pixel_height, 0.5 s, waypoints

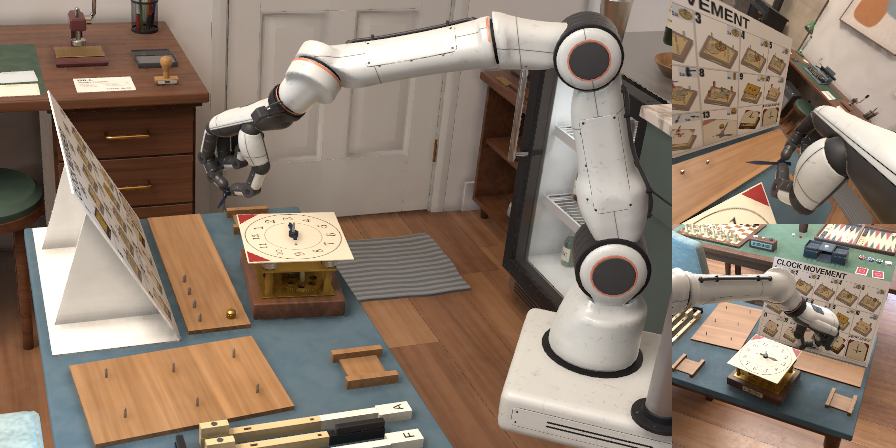R -132 786 1665, -9 100 -1, -79 -6 61, 0, tips 25 50 154, 26 79 157, 9 64 89, -14 61 79, -31 60 72. Base. Camera 913, 3 45 89, 100 -7 0

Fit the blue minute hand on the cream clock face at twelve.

R259198139499568501499t501507497i501493497m500500500r500500500l501500500 B500500500
